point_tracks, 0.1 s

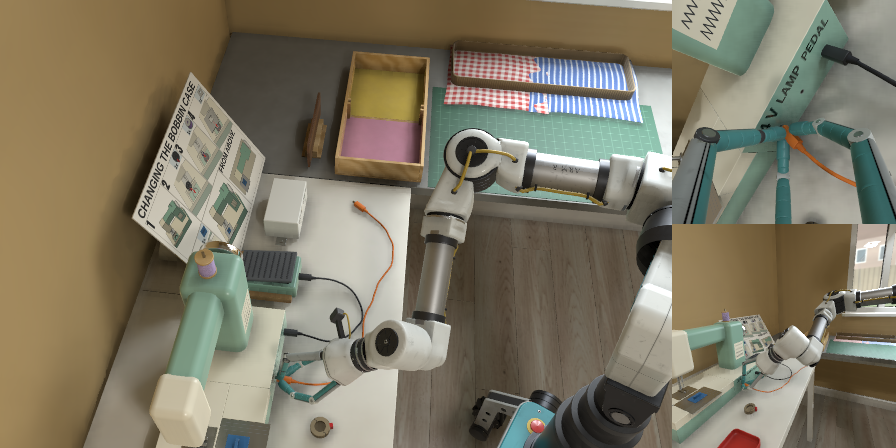R -104 299 1265, -73 33 60, 67 53 52, 5, tips 0 -4 195, 11 7 198, -9 4 198. Base. Camera 1982, 1 -61 -79
0: (325.8, 364.5, 1.193)
1: (276.8, 374.2, 1.259)
2: (285.9, 379.3, 1.272)
3: (0.000, -0.004, 0.195)
4: (0.011, 0.007, 0.198)
5: (-0.009, 0.004, 0.198)
base: (0.000, 0.000, 0.000)

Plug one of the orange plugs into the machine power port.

0: (322.7, 364.4, 1.197)
1: (272.9, 373.5, 1.261)
2: (283.8, 379.6, 1.277)
3: (0.000, -0.001, 0.195)
4: (-0.015, -0.004, 0.187)
5: (0.017, -0.001, 0.188)
